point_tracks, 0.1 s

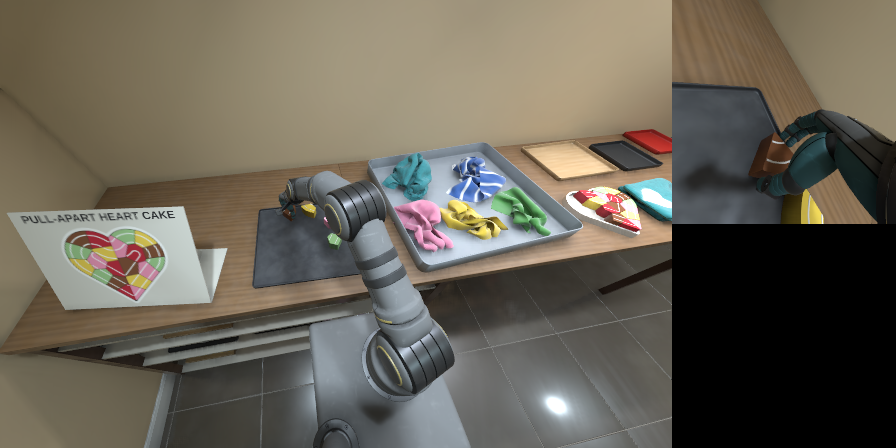R -179 -49 852, 0 62 79, -59 -64 50, 55, tips 13 6 104, 18 73 105, 4 73 105. Base. Head -10 52. Camera 678, 0 -62 -79
0: (282.2, 186.6, 0.758)
1: (292.8, 216.2, 0.834)
2: (283.3, 204.2, 0.871)
3: (0.013, 0.006, 0.104)
4: (0.018, 0.073, 0.105)
5: (0.004, 0.073, 0.105)
base: (0.000, 0.000, 0.000)
head: (-0.175, 0.907)

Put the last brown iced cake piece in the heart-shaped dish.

0: (282.2, 186.7, 0.758)
1: (292.6, 216.1, 0.835)
2: (283.5, 204.4, 0.871)
3: (0.013, 0.008, 0.104)
4: (0.018, 0.070, 0.105)
5: (0.004, 0.071, 0.105)
